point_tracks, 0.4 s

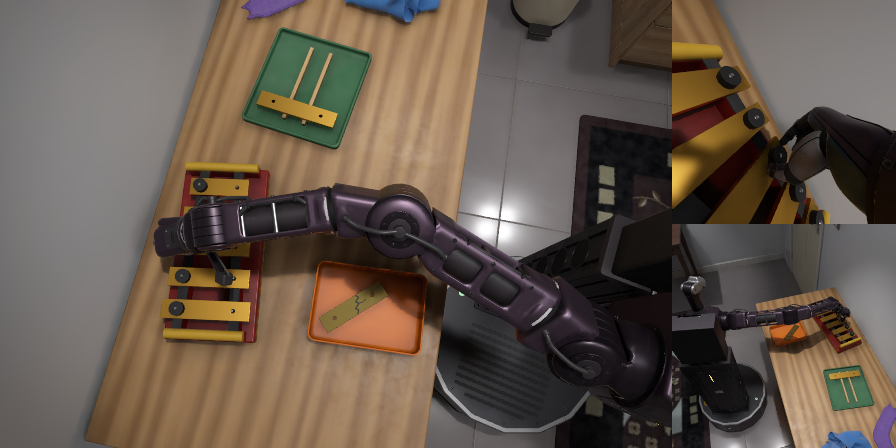R -272 39 827, -2 5 100, -99 14 -3, 17, tips 13 19 104, 13 60 105, 6 36 62, -8 33 53, -18 32 48. Base. Camera 892, -1 -25 -97
0: (162.0, 244.3, 0.707)
1: (195.5, 243.2, 0.827)
2: (175.4, 246.0, 0.826)
3: (0.013, 0.019, 0.104)
4: (0.013, 0.060, 0.105)
5: (0.006, 0.036, 0.062)
6: (-0.008, 0.033, 0.053)
7: (-0.018, 0.032, 0.048)
base: (0.000, 0.000, 0.000)

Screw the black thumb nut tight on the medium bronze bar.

0: (192.4, 249.3, 0.716)
1: (193.2, 235.5, 0.831)
2: (180.6, 252.0, 0.824)
3: (0.012, 0.019, 0.104)
6: (-0.008, 0.034, 0.054)
7: (-0.018, 0.032, 0.049)
